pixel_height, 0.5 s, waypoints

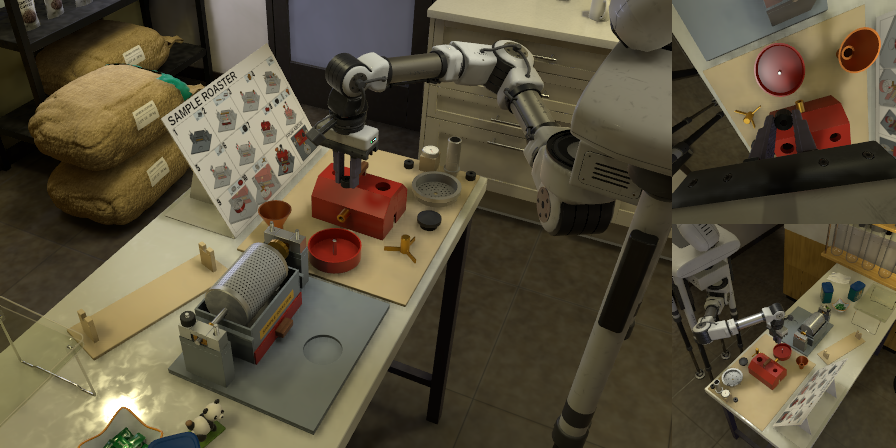R 21 762 1113, 0 100 0, -85 0 53, 23. Base. Camera 947, 0 62 79, 100 0 0

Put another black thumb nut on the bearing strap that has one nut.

R308211195500422500477 B500500500
